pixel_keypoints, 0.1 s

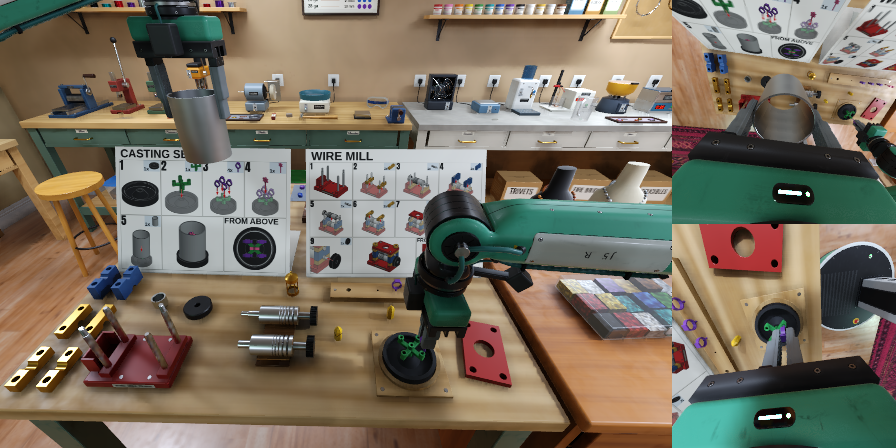R 144 178 472, 1 84 55, -3 55 -84, 8. L -219 -181 472, 0 83 56, 100 5 -8, 76. Base. Camera 1366, 0 -83 -55

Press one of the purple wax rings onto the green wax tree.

R603588511588662503590679516 L338188498387328499336326498 B500500500
